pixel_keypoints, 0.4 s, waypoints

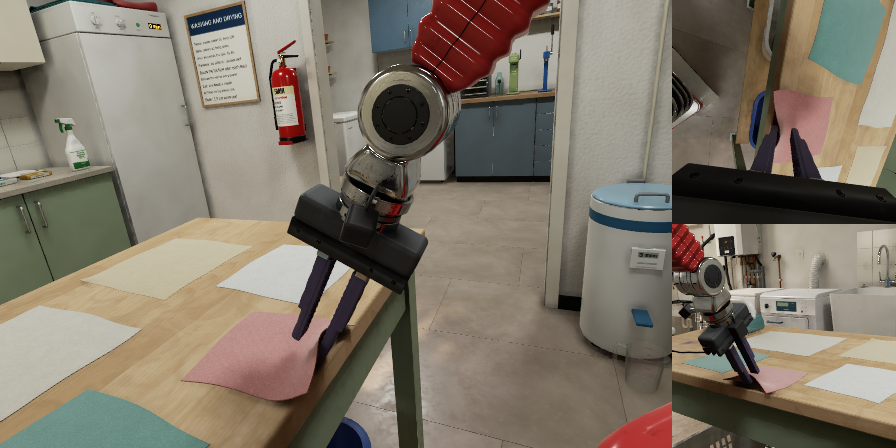R -24 128 475, -33 82 46, -87 -46 21, 24. Camera 1163, -11 -94 -32

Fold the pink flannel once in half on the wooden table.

R518541494493673498472653492
